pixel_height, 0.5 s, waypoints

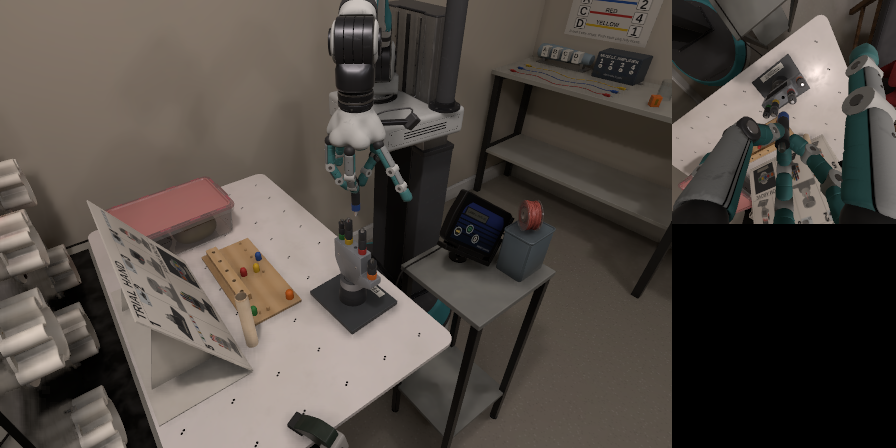R 24 407 675, 0 100 0, -78 0 -62, 11, tips 0 -13 145, 100 -33 140, 7 10 146, -9 12 146, -89 -29 145. Base. Camera 743, -2 60 80, 100 3 0

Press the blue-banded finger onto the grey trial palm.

R355215257500500500498t500526480i500500500m485480482r515478482l500500500
